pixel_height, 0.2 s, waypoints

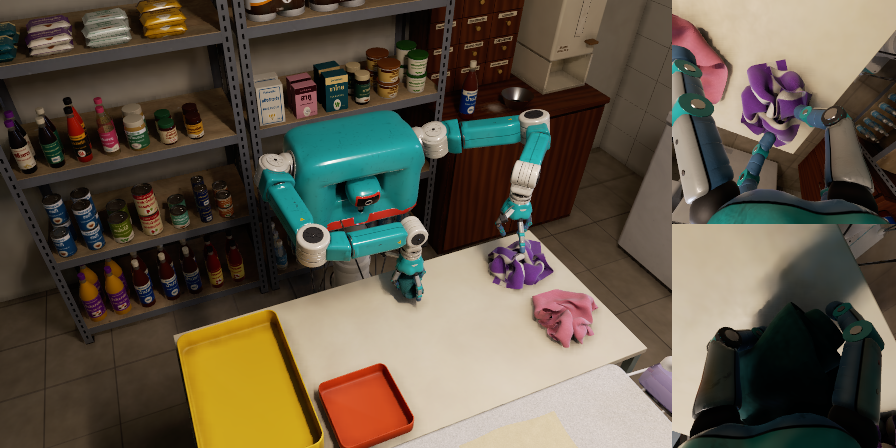R 197 1262 1202, 0 100 0, 92 0 40, 39, tips 0 -29 123, 63 0 123, 0 24 121, -63 0 123. L 510 1125 1283, 0 100 0, -100 0 -7, 34, tips 0 24 123, 97 0 108, 0 -23 123, -95 0 110. Base. Camera 1307, -1 64 76, 100 2 0

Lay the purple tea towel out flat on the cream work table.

R407283045500500500499t500500500i500500500m500499500r499500500 L511231181500500500501t500500500i500500500m500500500r498500498 B500499515
